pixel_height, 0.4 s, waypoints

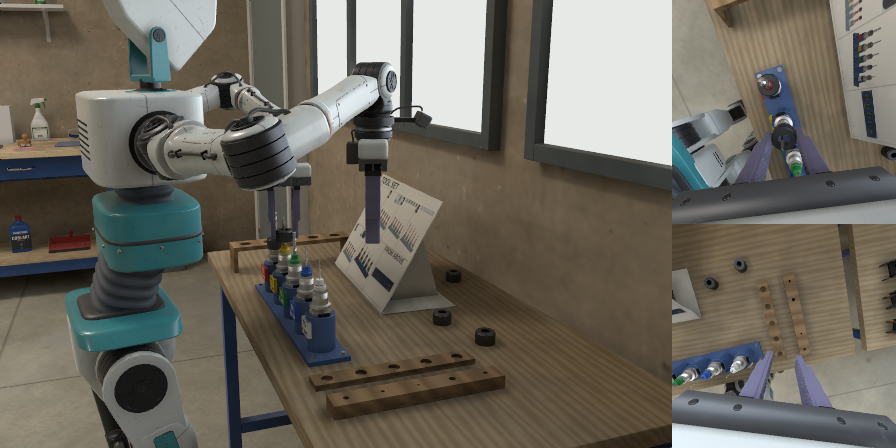R 61 287 1100, 0 100 0, -6 0 -100, 40. L -128 394 1516, 0 100 0, 99 0 17, 42. Base. Camera 580, 0 24 97, 100 1 0

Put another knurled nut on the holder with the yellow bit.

R372232293500500500500 L284247150500500500490 B500500500
